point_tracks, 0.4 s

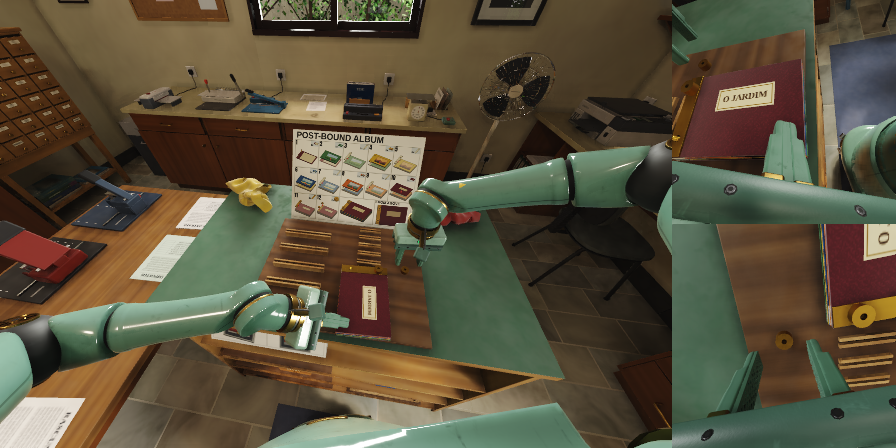R 197 99 608, 0 71 71, -100 -4 4, 48. L 14 221 505, 76 36 55, -22 93 -30, 0. Base. Head -7 46. Camera 572, 0 -70 -72
0: (419.7, 229.2, 0.523)
1: (420.5, 260.1, 0.606)
2: (395.2, 259.0, 0.609)
10: (295.9, 313.6, 0.439)
11: (340.4, 325.6, 0.502)
12: (342.3, 316.2, 0.508)
base: (0.000, 0.000, 0.000)
head: (-0.121, 0.798)

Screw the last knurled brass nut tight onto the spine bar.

0: (419.1, 230.1, 0.527)
1: (418.1, 260.6, 0.611)
2: (396.7, 259.6, 0.613)
10: (296.3, 314.3, 0.442)
11: (340.2, 326.4, 0.505)
12: (342.1, 317.1, 0.511)
head: (-0.122, 0.799)
